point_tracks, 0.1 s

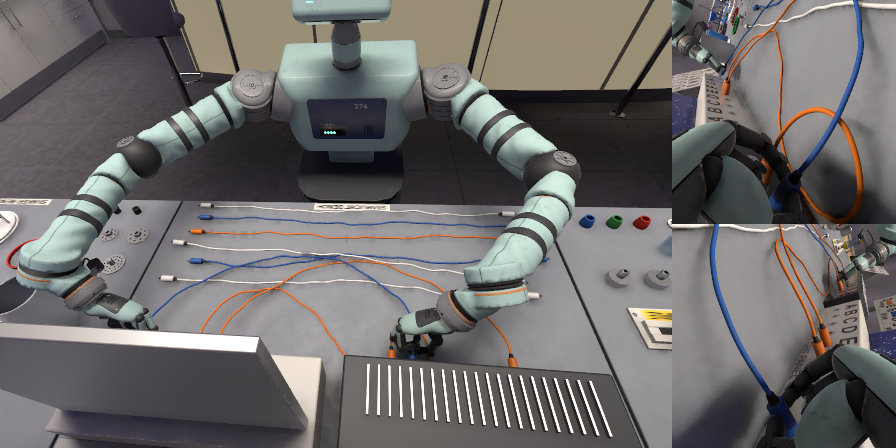R -374 222 629, 2 90 44, 99 2 -11, 4, tips 15 27 91, 15 48 91, 5 38 53. L 134 229 581, 0 89 46, 99 8 -14, 2, tips 14 -28 90, 18 -48 92, 5 -38 52. Base. Camera 634, -6 -65 -75
0: (118.5, 288.4, 0.577)
1: (132.3, 339.3, 0.630)
2: (143.9, 340.1, 0.628)
3: (0.015, 0.027, 0.091)
4: (0.015, 0.048, 0.091)
5: (0.005, 0.038, 0.053)
10: (419.6, 299.8, 0.526)
11: (417.9, 354.2, 0.579)
12: (404.8, 352.5, 0.583)
13: (0.014, -0.028, 0.090)
14: (0.018, -0.048, 0.092)
15: (0.005, -0.038, 0.052)
base: (0.000, 0.000, 0.000)

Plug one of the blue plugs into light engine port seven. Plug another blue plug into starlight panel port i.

0: (115.5, 292.1, 0.569)
1: (132.8, 340.8, 0.628)
2: (142.7, 341.4, 0.626)
3: (0.015, 0.032, 0.088)
4: (0.016, 0.044, 0.089)
10: (418.8, 300.5, 0.526)
11: (417.9, 354.6, 0.579)
12: (406.3, 353.9, 0.581)
13: (0.017, -0.035, 0.087)
14: (0.017, -0.041, 0.087)
